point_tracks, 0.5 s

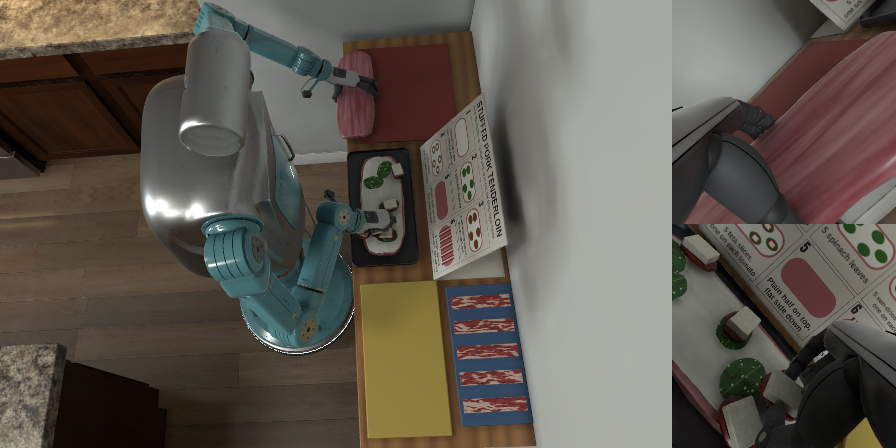R 112 17 1562, 9 38 92, 98 -22 -1, 17, tips 17 24 107, 17 68 108, 7 45 63. L 67 -407 1798, 36 38 85, -93 9 36, 96, tips 16 21 118, 22 -111 121, 2 -106 122. Base. Camera 2367, -9 -38 -92
0: (374.1, 211.7, 1.452)
1: (368.8, 230.6, 1.562)
2: (381.8, 227.6, 1.562)
3: (0.017, 0.024, 0.107)
4: (0.017, 0.068, 0.108)
5: (0.007, 0.045, 0.063)
10: (342.6, 73.0, 1.696)
11: (338.9, 98.9, 1.818)
12: (373.1, 92.7, 1.777)
13: (0.016, 0.021, 0.118)
14: (0.022, -0.111, 0.121)
15: (0.002, -0.106, 0.122)
base: (0.000, 0.000, 0.000)

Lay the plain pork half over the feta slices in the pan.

0: (373.2, 198.0, 1.467)
1: (371.4, 218.0, 1.576)
2: (377.8, 213.9, 1.579)
3: (0.017, 0.029, 0.105)
4: (0.018, 0.062, 0.106)
10: (342.5, 72.8, 1.694)
11: (338.8, 98.6, 1.817)
12: (373.0, 92.4, 1.775)
13: (0.014, 0.016, 0.119)
14: (0.022, -0.108, 0.122)
15: (0.003, -0.094, 0.122)
